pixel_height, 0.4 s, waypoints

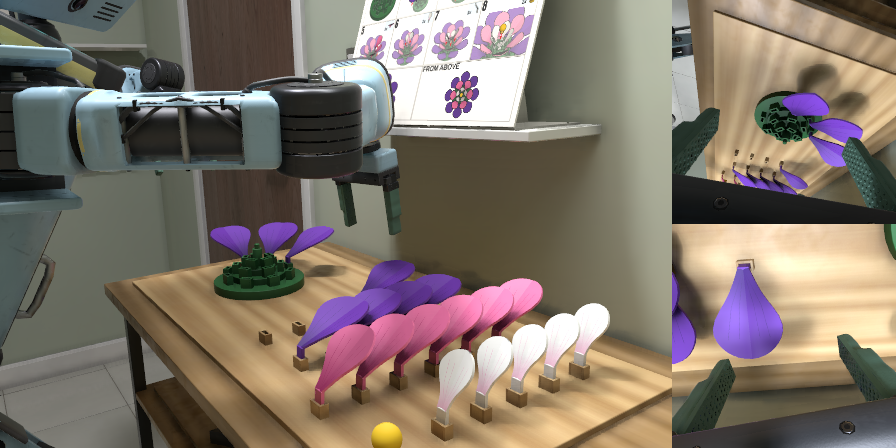R 50 202 963, 11 99 11, -67 0 74, 92. L -316 125 1240, 25 90 -36, 80 2 60, 110. Base. Camera 351, -1 21 98, 100 4 0

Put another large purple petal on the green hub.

R392245113501518499500 L186165225 B500500500
